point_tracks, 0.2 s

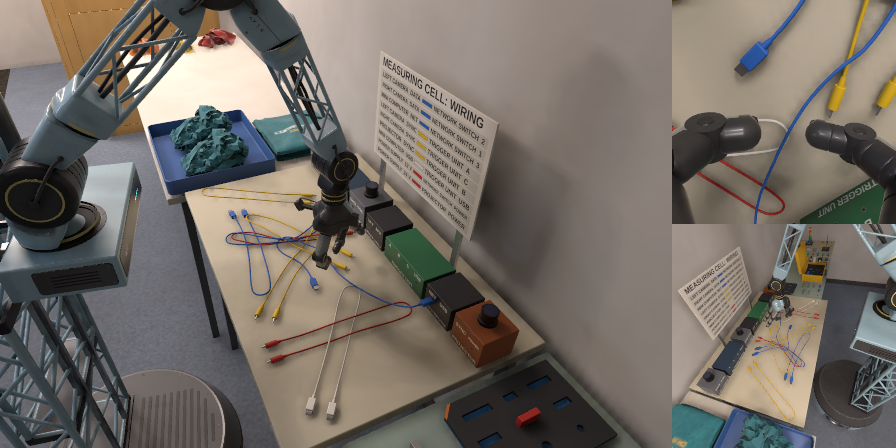R -11 86 1226, -3 82 58, 43 -51 75, 32, tips 0 -29 158, 30 125 157, 0 26 160, -30 125 157. Base. Camera 909, 1 -79 -62
0: (332.0, 218.0, 1.157)
1: (326.4, 261.7, 1.207)
2: (335.0, 250.5, 1.246)
3: (0.000, -0.029, 0.158)
4: (0.030, 0.125, 0.157)
5: (0.000, 0.026, 0.160)
6: (-0.030, 0.125, 0.157)
base: (0.000, 0.000, 0.000)

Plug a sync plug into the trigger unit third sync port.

0: (334.4, 210.9, 1.199)
1: (328.9, 252.4, 1.253)
2: (338.5, 241.7, 1.289)
6: (-0.030, 0.124, 0.157)
